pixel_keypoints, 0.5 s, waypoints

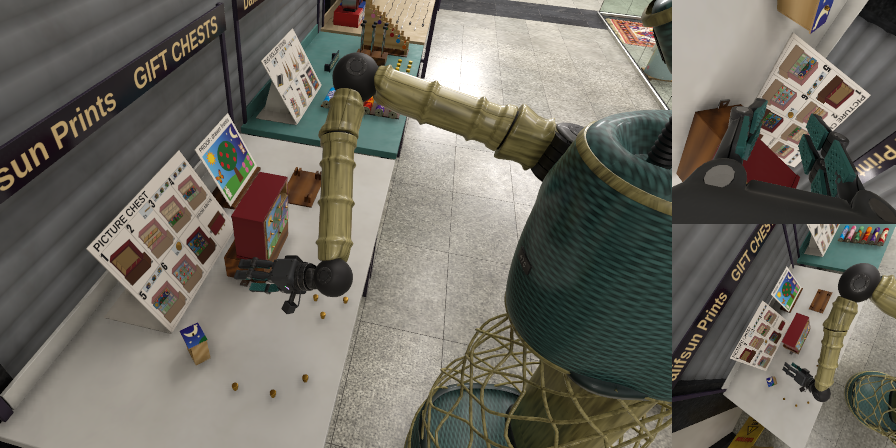R -208 127 1101, -88 4 48, -42 -55 -72, 54. Base. Camera 987, 5 -75 -66

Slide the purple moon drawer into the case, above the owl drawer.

R409593433401614461369606466 B500500500
